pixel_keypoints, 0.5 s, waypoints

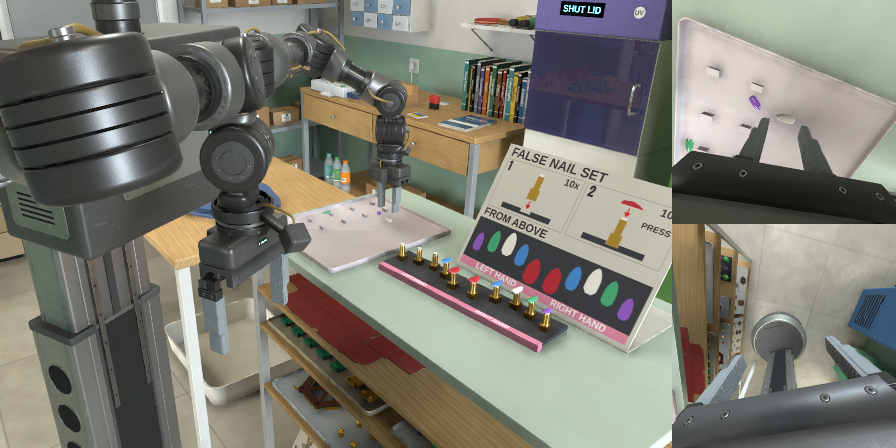R -103 113 719, 1 92 40, -49 35 -80, 110. L 140 -50 1582, 1 91 40, 66 30 -69, 41. Base. Camera 1489, -1 -92 -40

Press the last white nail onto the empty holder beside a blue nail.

R408503500 L552424508558491507543482508 B500500500
